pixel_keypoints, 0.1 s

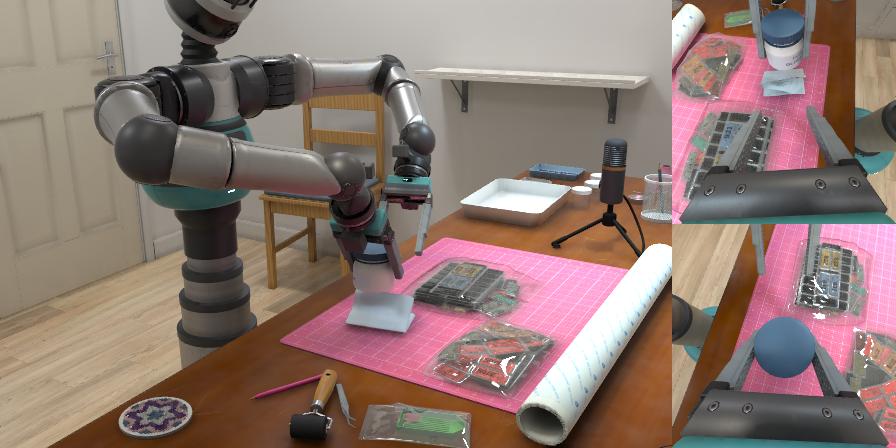R 67 73 1239, 26 62 74, 91 11 -40, 66. L 111 40 1348, -20 88 -43, -95 -7 30, 66. Camera 549, -3 -95 -31

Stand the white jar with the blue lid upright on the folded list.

R524502506520564504563573506 L571447500
